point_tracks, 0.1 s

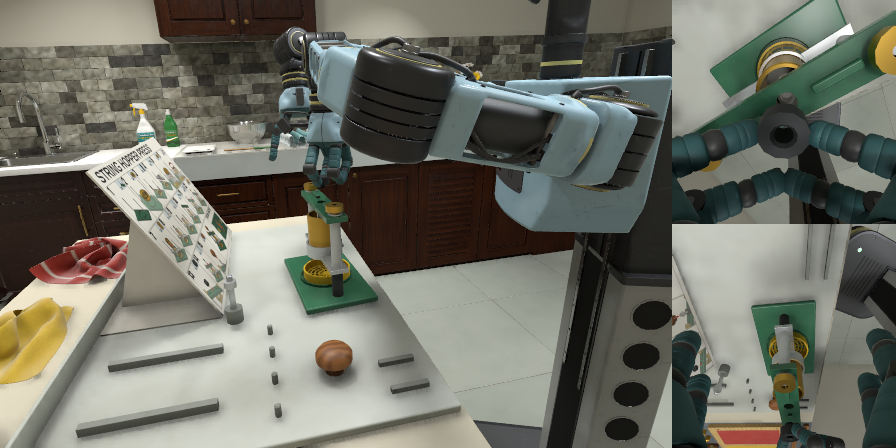R -72 -158 851, 9 99 9, 98 -11 18, 112, tips 18 -66 131, 19 66 131, -19 66 131, -19 -66 131. L -8 -63 696, 5 94 33, 25 -33 91, 24, tips 19 20 108, 19 -20 108, -19 -5 108, -19 6 108. Base. Camera 377, -4 -94 -34
0: (296.3, 94.9, 0.840)
1: (271.7, 153.2, 0.839)
2: (331.4, 148.7, 0.863)
3: (0.018, -0.066, 0.131)
4: (0.019, 0.066, 0.131)
5: (-0.019, 0.066, 0.131)
6: (-0.019, -0.066, 0.131)
10: (327.2, 118.5, 0.657)
11: (333.8, 184.7, 0.716)
12: (327.4, 190.7, 0.676)
13: (0.019, 0.020, 0.108)
14: (0.019, -0.020, 0.108)
15: (-0.019, -0.005, 0.108)
16: (-0.019, 0.006, 0.108)
base: (0.000, 0.000, 0.000)

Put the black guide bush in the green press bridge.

0: (296.4, 94.9, 0.840)
1: (271.6, 153.2, 0.838)
2: (331.4, 148.7, 0.862)
10: (327.4, 128.8, 0.666)
11: (332.7, 194.2, 0.720)
12: (328.4, 198.7, 0.693)
13: (0.019, 0.015, 0.106)
14: (0.019, -0.013, 0.105)
15: (-0.019, 0.000, 0.104)
16: (-0.019, 0.000, 0.104)
